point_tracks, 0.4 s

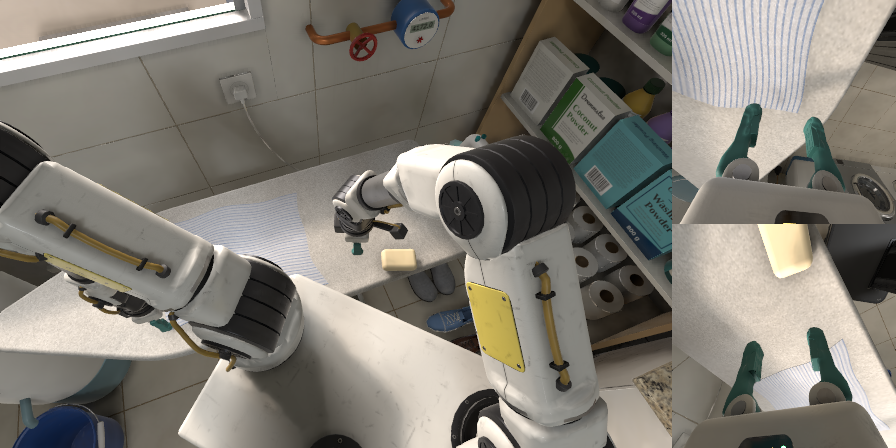R 48 27 788, 7 36 93, -5 93 -36, 50. L -360 183 748, 0 47 88, 32 84 -45, 48. Camera 1682, 0 -47 -88
0: (355.8, 214.3, 0.676)
1: (357.2, 220.3, 0.800)
2: (356.4, 250.4, 0.775)
10: (134.0, 293.6, 0.642)
11: (164.0, 326.5, 0.733)
12: (160.7, 295.7, 0.763)

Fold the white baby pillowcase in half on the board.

0: (319.2, 238.4, 0.685)
1: (318.5, 247.3, 0.806)
2: (325.1, 274.6, 0.777)
10: (134.3, 293.4, 0.642)
11: (164.1, 325.6, 0.733)
12: (160.9, 296.1, 0.763)
